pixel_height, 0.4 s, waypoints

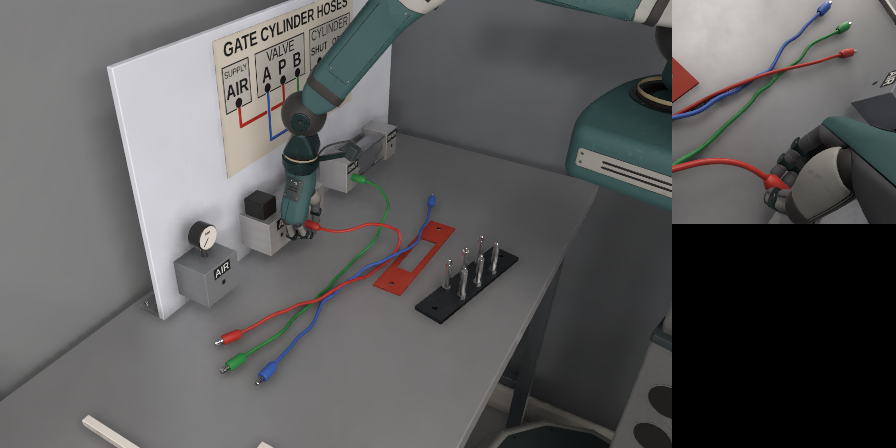R -45 647 973, 24 82 52, -47 57 -67, 10, tips 15 36 123, 21 60 125, 4 62 125. Base. Camera 713, 0 55 83, 100 0 0

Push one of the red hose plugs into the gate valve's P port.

R308221068500500500490t503525489i499484493m501490495
